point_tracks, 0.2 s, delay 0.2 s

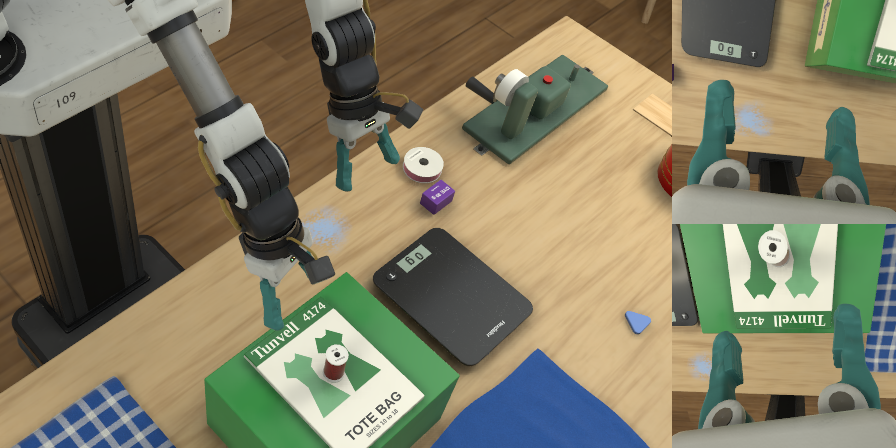R -51 87 1038, 20 74 64, -55 63 -55, 72. L 44 -77 1173, 18 82 54, -76 46 -45, 72. Camera 1149, 9 -60 -79
0: (268.6, 222.0, 0.961)
1: (314.5, 269.9, 1.063)
2: (270.8, 320.7, 1.013)
10: (352.1, 88.6, 1.108)
11: (341.3, 182.1, 1.153)
12: (391.2, 153.2, 1.194)

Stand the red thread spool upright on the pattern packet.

0: (259.2, 211.2, 0.956)
1: (305.7, 260.2, 1.059)
2: (261.3, 310.6, 1.009)
10: (352.2, 89.0, 1.108)
11: (341.5, 182.6, 1.153)
12: (391.4, 153.6, 1.194)
